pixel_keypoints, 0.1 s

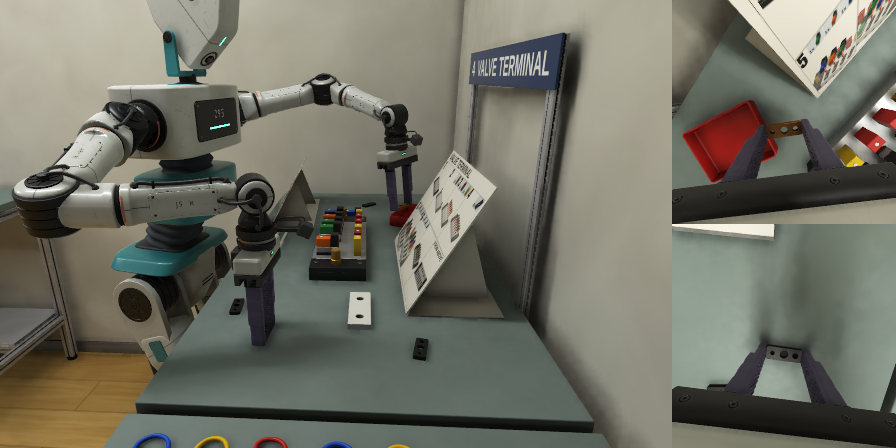R -134 194 810, 1 95 32, -12 32 -94, 55. L 195 -60 1309, 12 95 30, -73 29 -62, 55. Base. Camera 454, -1 -95 -32

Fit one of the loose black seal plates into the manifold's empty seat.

R423566500432640494422669506 L573412533572473532581464533 B500500500
